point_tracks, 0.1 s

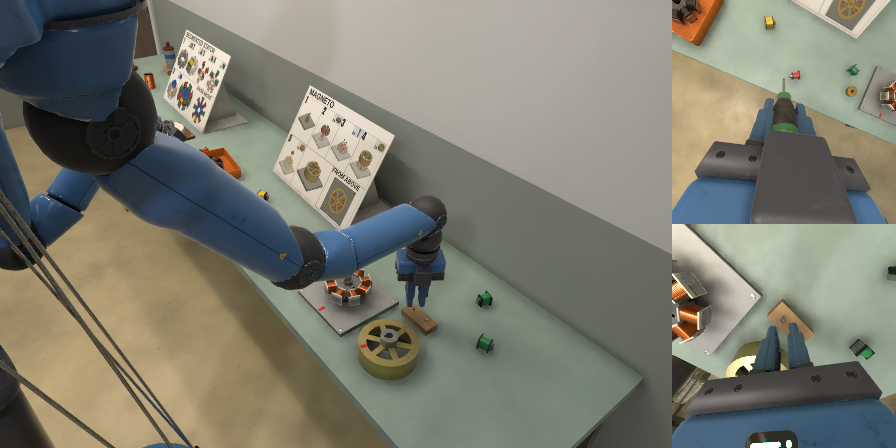R 173 163 1092, 0 81 58, 100 -2 3, 16. L -340 -124 1178, 34 46 82, 76 39 -53, 30. Base. Camera 836, 1 -81 -59
0: (420.1, 255.0, 1.022)
1: (406.2, 297.9, 1.092)
2: (422.6, 297.6, 1.093)
10: (158.0, 139.9, 1.079)
11: (196.7, 173.8, 1.165)
12: (183.8, 166.8, 1.191)
base: (0.000, 0.000, 0.000)

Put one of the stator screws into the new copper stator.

0: (418.9, 261.3, 1.034)
1: (405.2, 303.4, 1.103)
2: (421.4, 303.1, 1.104)
10: (157.9, 139.8, 1.079)
11: (192.7, 171.6, 1.172)
12: (187.4, 168.7, 1.183)
